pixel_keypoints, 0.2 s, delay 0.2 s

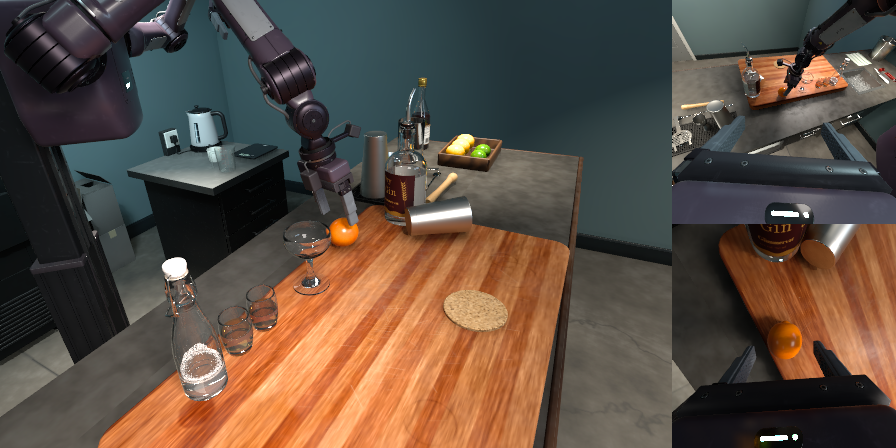R 3 -23 843, 27 82 51, 62 26 -74, 83. L -219 -471 1012, 46 82 -35, -82 24 -52, 110. Camera 495, -4 -88 -47

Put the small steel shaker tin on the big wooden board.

R490430525491495522522515524 L394169500386214500435215500
